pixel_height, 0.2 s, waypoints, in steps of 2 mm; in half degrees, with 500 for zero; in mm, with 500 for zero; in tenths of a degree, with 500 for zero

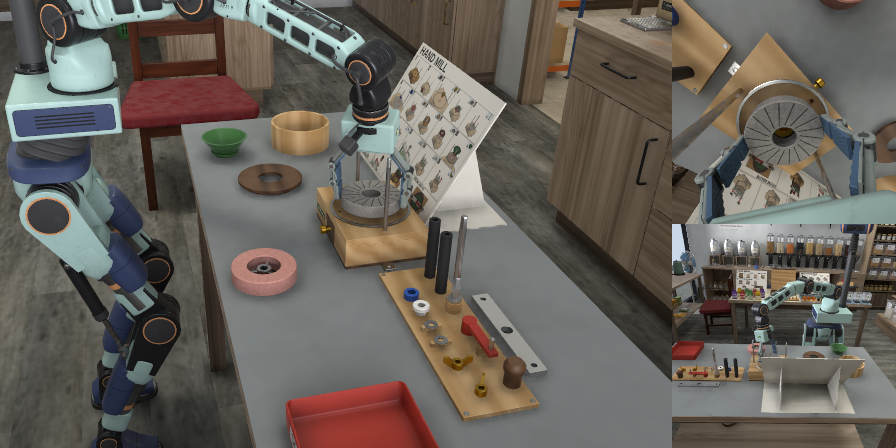R 79 632 1234, 5 98 20, -97 0 25, 115. Base. Camera 1521, 1 49 87, 100 -2 0

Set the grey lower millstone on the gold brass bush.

R369195445500500500490 B500500500
